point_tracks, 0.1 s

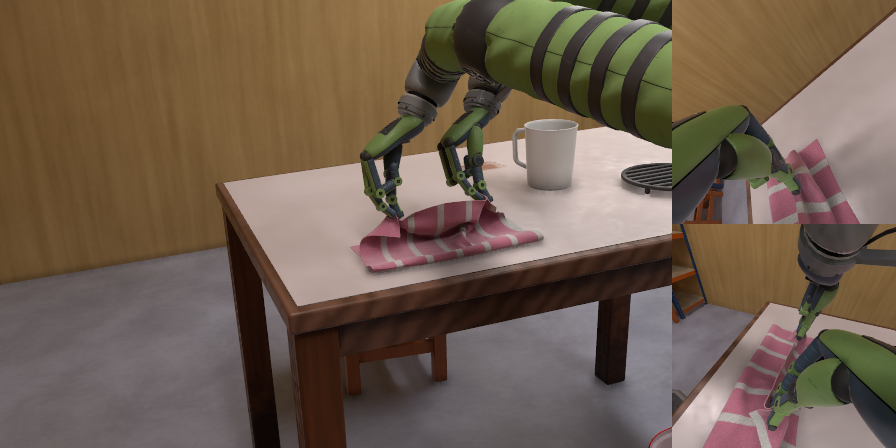R 241 -48 1236, 22 97 -6, -95 20 -25, 0, tips 15 25 147, 19 40 144, 6 39 71. L 97 -23 1194, 15 97 17, 95 -19 26, 0, tips 19 -35 146, 15 -48 143, 7 -36 66. Camera 452, -7 -94 -33
0: (460.3, 126.7, 1.243)
1: (481.9, 193.7, 1.239)
2: (471.3, 196.0, 1.234)
3: (0.015, 0.025, 0.147)
4: (0.019, 0.040, 0.144)
5: (0.006, 0.039, 0.071)
10: (383.9, 136.4, 1.173)
11: (399.7, 207.9, 1.196)
12: (388.4, 210.2, 1.191)
13: (0.019, -0.035, 0.146)
14: (0.015, -0.048, 0.143)
15: (0.007, -0.036, 0.066)

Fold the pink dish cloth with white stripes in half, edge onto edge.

0: (459.9, 129.3, 1.247)
1: (481.1, 196.3, 1.243)
2: (470.6, 198.5, 1.238)
3: (0.015, 0.038, 0.147)
4: (0.018, 0.026, 0.136)
5: (0.007, 0.039, 0.070)
10: (383.5, 139.4, 1.177)
11: (399.0, 210.6, 1.201)
12: (387.8, 212.8, 1.196)
13: (0.016, -0.049, 0.144)
14: (0.017, -0.035, 0.138)
15: (0.007, -0.036, 0.065)
